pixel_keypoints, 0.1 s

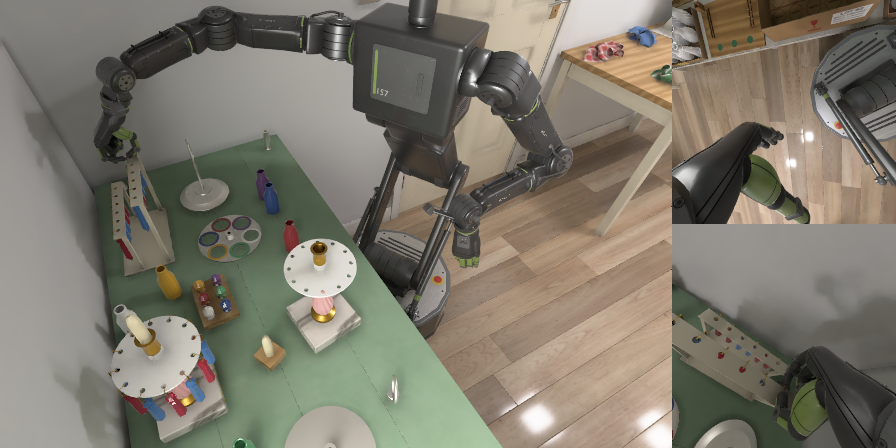R -547 -172 1063, 24 58 78, -89 44 -6, 3, tips 18 33 106, 19 59 108, 6 44 65, -10 41 57, -21 40 52. L 397 57 1221, 49 -2 87, 17 -98 -12, 96, tips 15 12 123, 21 -106 124, 4 -106 125, -13 -107 122, -28 -104 102. Base. Camera 1630, -1 -69 -73

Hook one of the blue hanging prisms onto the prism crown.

R261345494295397494289400495t500502499i501495498m500501498r500500500l500501499 L620530500 B500500500
